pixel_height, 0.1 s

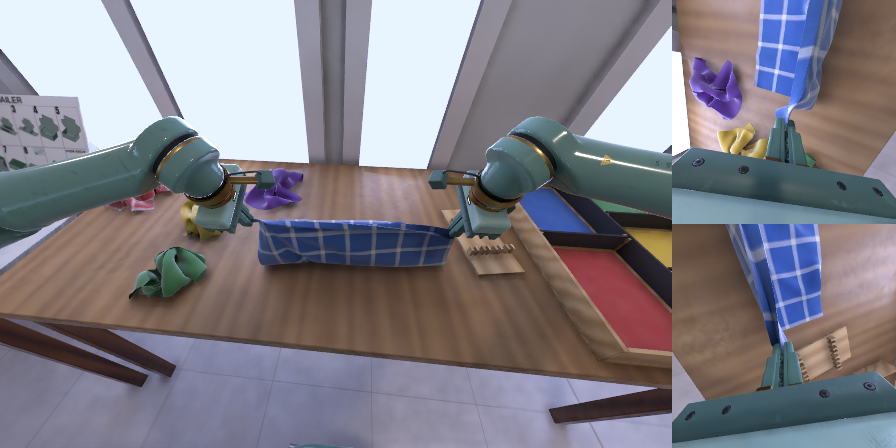R 250 344 326, 2 96 29, 8 -29 95, 2. L -189 333 344, 4 92 40, -8 40 -91, 2. Base. Head 5 45. Camera 494, 0 71 71, 100 0 0

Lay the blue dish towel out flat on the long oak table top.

R454242127494500500498 L245234136496500501502 B500500500 E500500
